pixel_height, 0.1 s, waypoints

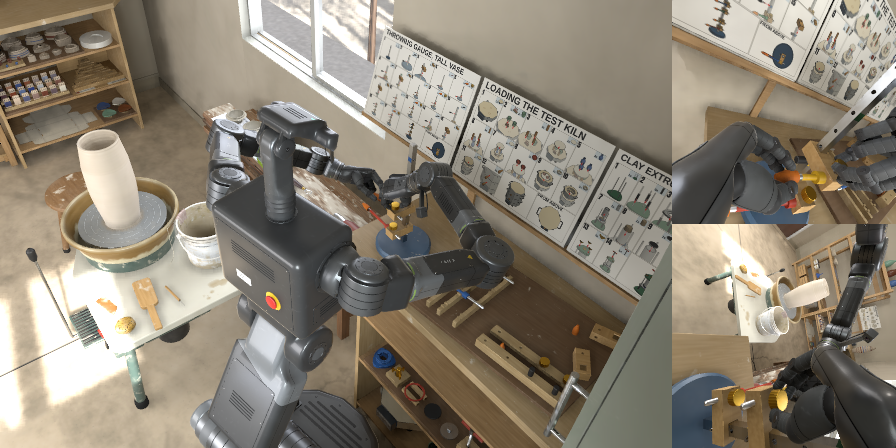R 177 1124 1327, 11 90 43, -97 1 23, 18, tips 14 30 124, 24 64 126, 6 62 125, -10 40 62, -21 39 56. L 127 1154 1405, 49 36 -79, -85 0 -53, 8, tips 15 -35 124, 23 -59 125, 6 -57 126, -10 -43 56, -22 -41 51. Base. Camera 1315, 0 67 74, 100 0 0

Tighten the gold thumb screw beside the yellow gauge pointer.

R395204192501556500486t502510497i499492498m500495498r500500497l500500498 L376195161500501500492t501490497i499505498m500505498r500500501l500500500 B500500500
